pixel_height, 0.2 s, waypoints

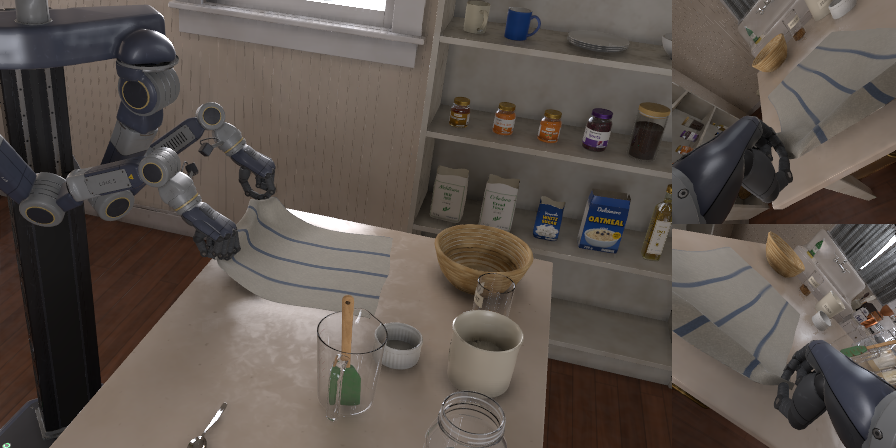R -184 847 1346, 4 100 -8, 98 -6 -19, 0, tips 18 37 106, 19 50 107, 6 45 63, -10 43 56, -22 42 51. L -124 847 1644, 11 99 3, -96 10 26, 0, tips 17 -40 107, 19 -49 107, 7 -45 63, -11 -43 56, -22 -42 51. Camera 904, 4 48 88, 100 -7 0

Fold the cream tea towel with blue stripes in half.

R214247091500499500500t504523484i505480484m500500501r500500500l501500501 L256187091498507494500t504476481i505520484m500501501r500500500l500500500
